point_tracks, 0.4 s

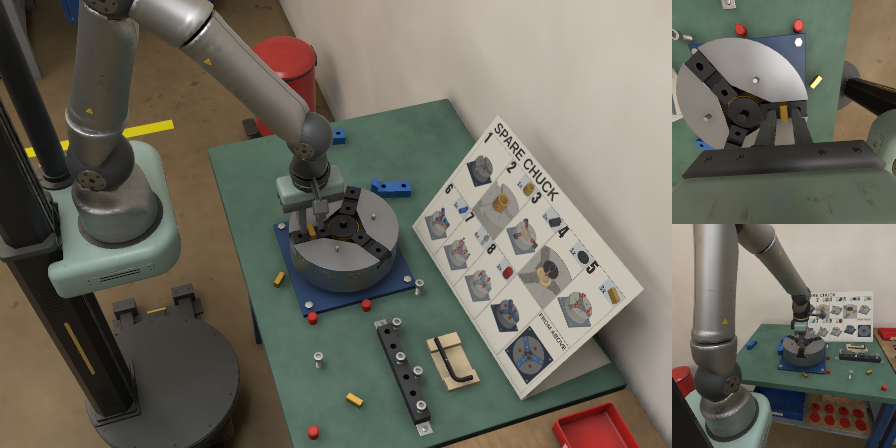R -46 0 1297, -1 63 77, -95 23 -21, 22. Base. Camera 1140, 1 -63 -78
0: (309.2, 178.6, 1.204)
1: (321.1, 220.2, 1.301)
2: (299.5, 225.4, 1.293)
base: (0.000, 0.000, 0.000)

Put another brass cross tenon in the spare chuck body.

0: (320.7, 208.2, 1.158)
1: (331.6, 247.3, 1.257)
2: (309.3, 256.3, 1.244)
